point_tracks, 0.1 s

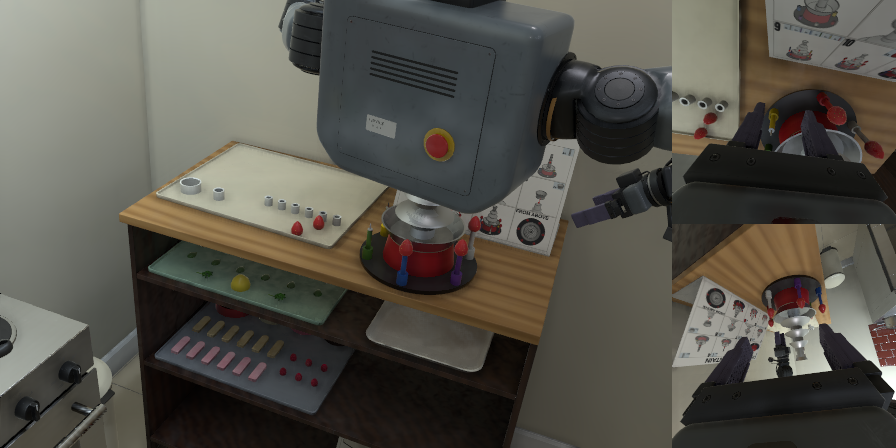R 498 -26 1335, -62 28 73, -65 33 -68, 94. L 171 -117 1698, -7 87 49, 91 26 -32, 52. Base. Camera 861, 7 -87 -49
0: (648.8, 190.3, 1.247)
1: (601.1, 200.4, 1.374)
2: (578.0, 219.1, 1.296)
10: (409.9, 130.7, 1.639)
11: (417.8, 179.3, 1.686)
12: (390.4, 172.5, 1.709)
base: (0.000, 0.000, 0.000)

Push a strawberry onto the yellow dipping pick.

0: (648.7, 190.3, 1.247)
1: (601.0, 200.5, 1.374)
2: (577.9, 219.2, 1.296)
10: (392.0, 130.9, 1.646)
11: (400.4, 179.2, 1.693)
12: (373.2, 172.7, 1.716)
